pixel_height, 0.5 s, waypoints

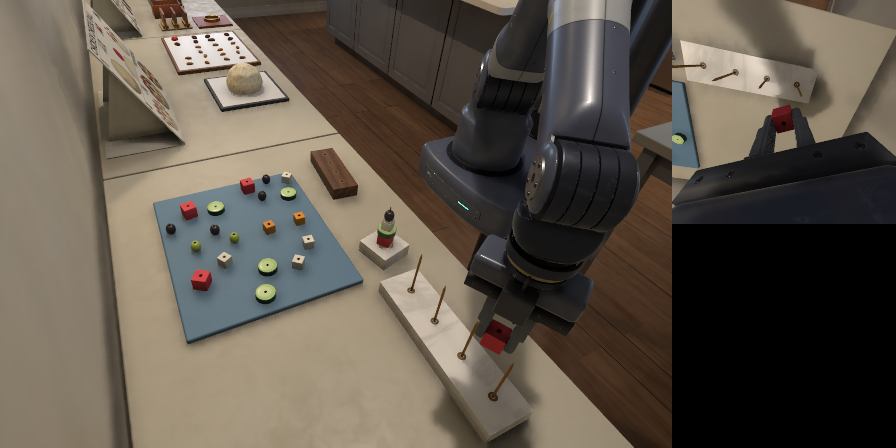R 217 424 288, -1 100 0, 81 1 -59, 26. Base. Camera 590, 3 66 75, 100 -5 0

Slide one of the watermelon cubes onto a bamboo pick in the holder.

R519350147500500500497
